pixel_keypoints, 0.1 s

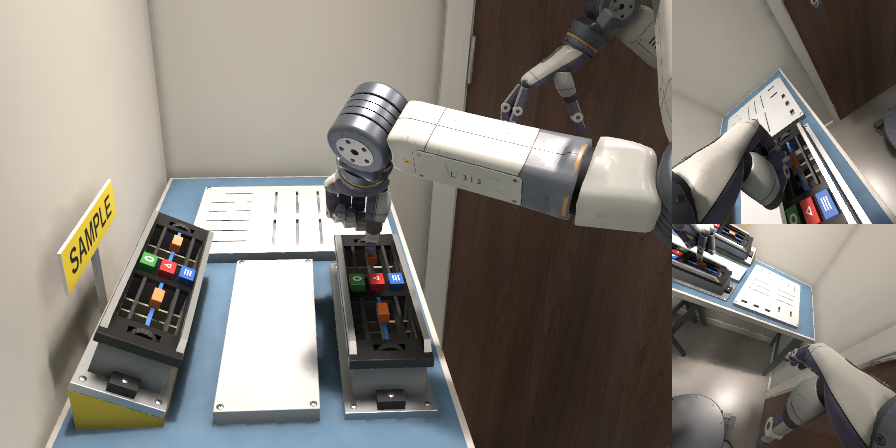R 357 -164 1109, 9 96 26, -97 2 24, 96, tips 15 -12 123, 21 106 124, 4 106 125, -13 107 122, -28 104 102. L 43 29 852, 0 90 44, 6 43 -90, 0, tips 21 -44 80, 18 -47 124, 6 -44 75, -10 -40 66, -23 -38 60. Base. Camera 470, 1 -90 -44

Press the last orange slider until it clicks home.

R706249501 L531398477529534478527524479t500500501i499494501m500500500r500500501l500499501 B500500500
